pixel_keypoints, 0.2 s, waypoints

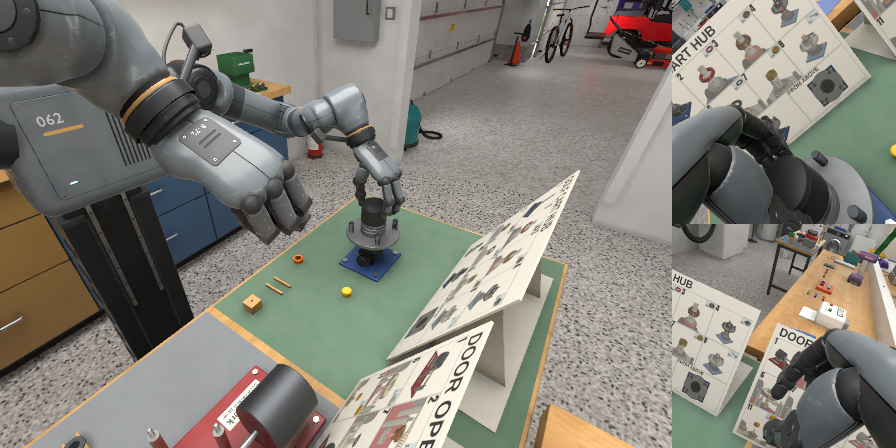R -62 -4 373, 19 61 77, 83 32 -46, 9, tips 17 28 124, 25 64 125, 6 44 75, -13 40 66. L 85 -39 746, -1 82 57, -74 -39 55, 49, tips 17 -13 123, 26 -78 125, 6 -79 125, -14 -43 56. Camera 554, 0 -82 -57

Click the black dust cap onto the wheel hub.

R397361499434488497451499502t500499500i500501500m500500499r500500500 L542399503527468498547480509t503467493i499517497m500516496r500500500
